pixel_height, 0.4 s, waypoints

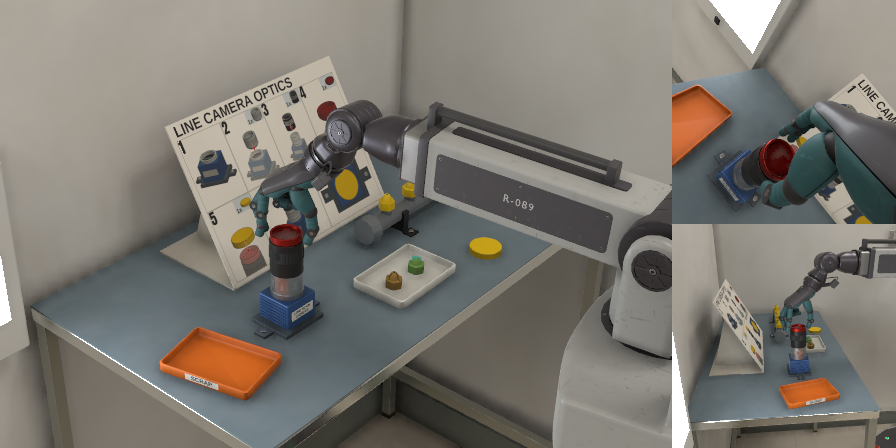R -74 910 1519, 0 100 1, -92 0 40, 64, tips 15 8 122, 24 87 123, 7 87 123, -9 31 78, -18 32 70. Camera 1079, 0 51 86, 100 -1 0

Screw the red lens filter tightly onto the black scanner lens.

R283231167499450501499t500500500i500500500m500501500r500500500l500500500
